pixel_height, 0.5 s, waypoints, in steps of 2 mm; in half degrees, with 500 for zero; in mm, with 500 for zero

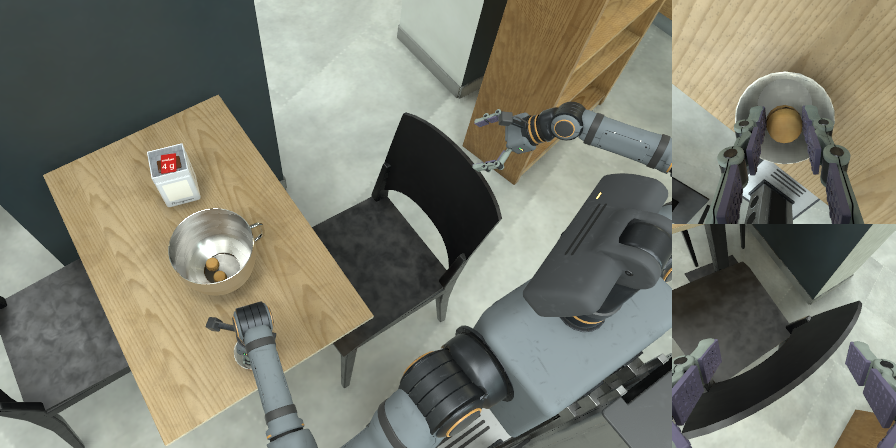R 329 1081 819, -70 68 23, 11 -22 97, 106. L -204 1245 361, -14 99 3, 22 0 97, 33. Camera 2050, -1 87 49, 100 1 0

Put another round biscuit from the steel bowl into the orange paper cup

R475144484500500500501 L252351398500499501515
